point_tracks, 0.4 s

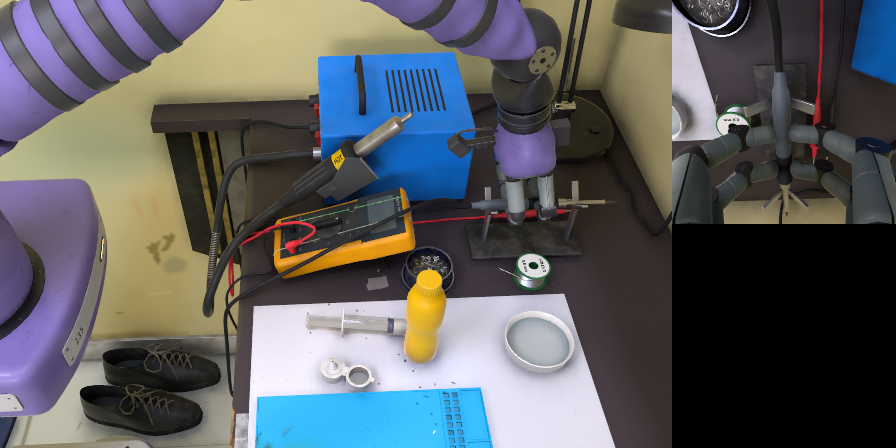R 248 -23 935, 19 67 72, -2 -73 68, 9, tips 18 -13 130, 18 12 131, -18 13 131, -18 -14 131. Camera 1496, -1 -69 -73
0: (522.9, 136.8, 0.848)
1: (525.0, 213.4, 0.925)
2: (520.5, 197.9, 0.944)
3: (0.018, -0.013, 0.130)
4: (0.018, 0.012, 0.131)
5: (-0.018, 0.013, 0.131)
6: (-0.018, -0.014, 0.131)

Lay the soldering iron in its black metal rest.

0: (522.1, 136.0, 0.849)
1: (524.2, 213.3, 0.925)
2: (519.4, 196.6, 0.946)
3: (0.018, -0.015, 0.130)
4: (0.018, 0.013, 0.131)
5: (-0.018, 0.014, 0.131)
6: (-0.018, -0.015, 0.131)
